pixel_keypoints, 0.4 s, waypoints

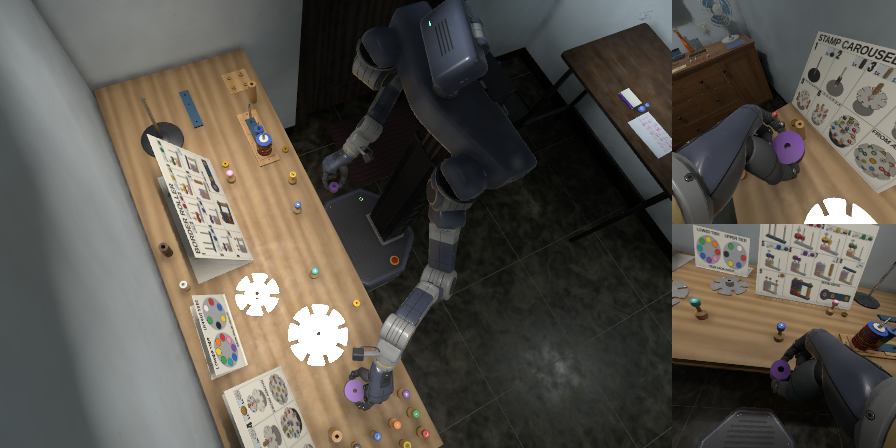R -7 -134 1446, -3 71 71, -98 13 -18, 16, tips 15 26 125, 15 69 125, 7 45 64, -10 42 57, -22 41 52. L 53 441 1094, -52 39 76, -23 -92 31, 33, tips 15 -14 124, 15 -79 125, 6 -45 63, -10 -43 56, -22 -41 51. Base. Camera 1393, 13 -35 -93

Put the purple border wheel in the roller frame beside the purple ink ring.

R468349494473392496468393497t501507499i501494499m500500500r500500500l500500500 L538662487509659489510681493t501490499i501508499m500500500r500500500l501501501
